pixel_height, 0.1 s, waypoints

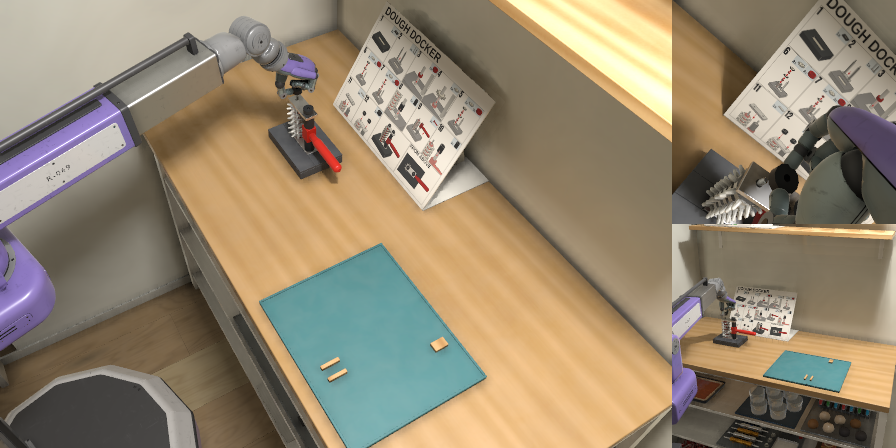R -86 1003 1197, -2 100 -2, 87 2 50, 4, tips 18 30 104, 18 64 105, 7 32 72, -8 30 66, -17 31 59. Base. Camera 1172, 0 78 63, 100 0 0

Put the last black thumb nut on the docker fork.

R297093161500500500496t500502498i500496499m500500501r500500499l501500501 B500500500
